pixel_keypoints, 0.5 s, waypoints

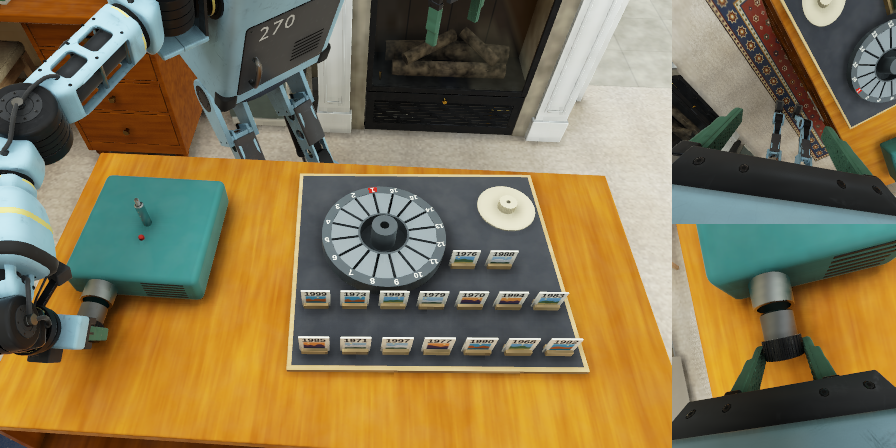R -419 180 837, 3 24 97, 100 5 -4, 51. L 221 -373 954, 0 60 80, -75 53 -40, 110. Base. Camera 818, 0 -60 -80

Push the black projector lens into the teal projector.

R207646508233651506268655507 L628123500 B500500500
